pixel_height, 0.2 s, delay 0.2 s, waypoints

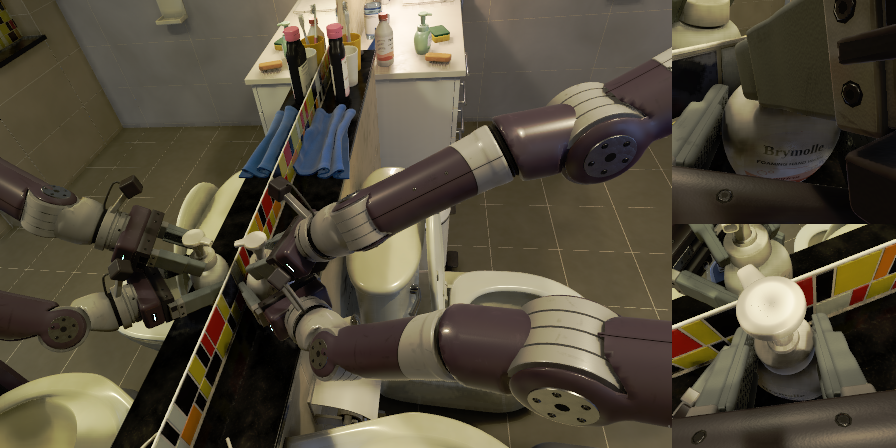R -181 511 465, -74 59 31, 39 1 92, 43. L -182 557 464, -55 23 80, 82 1 57, 82. Camera 616, -9 69 72, 99 13 0

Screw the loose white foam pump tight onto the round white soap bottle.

R261257106501428500518 L270278056499500499471
